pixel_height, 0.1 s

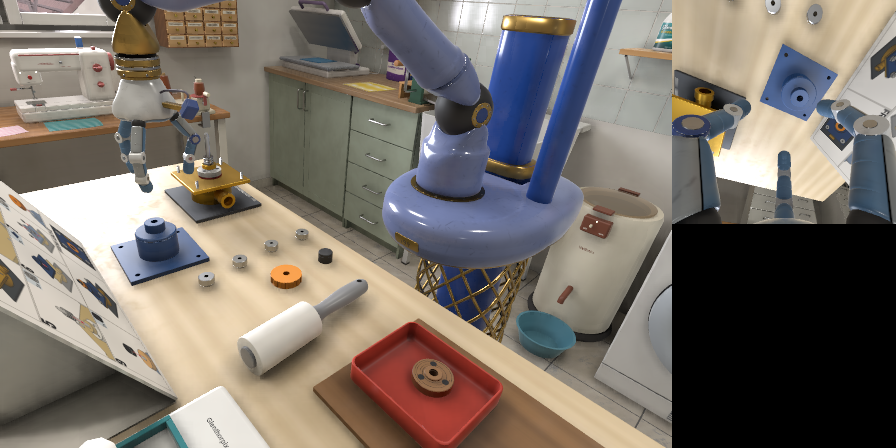R -281 263 629, 1 100 0, -83 1 -56, 84, tips 0 -50 146, 43 25 147, -43 25 147. Base. Camera 410, 3 48 88, 100 -6 0

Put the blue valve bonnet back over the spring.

R150189123499500500501t500500500i500500500m500500500 B500500500
